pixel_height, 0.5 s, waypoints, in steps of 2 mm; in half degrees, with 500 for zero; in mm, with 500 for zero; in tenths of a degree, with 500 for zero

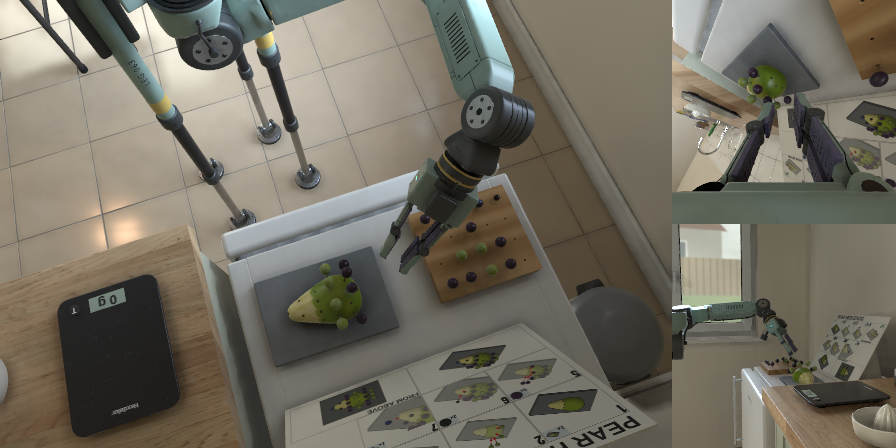R 52 726 202, -49 70 -52, 86 28 -43, 25. Base. Camera 1699, -6 94 32, 100 6 0

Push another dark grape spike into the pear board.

R466217475495478473500 B500500500
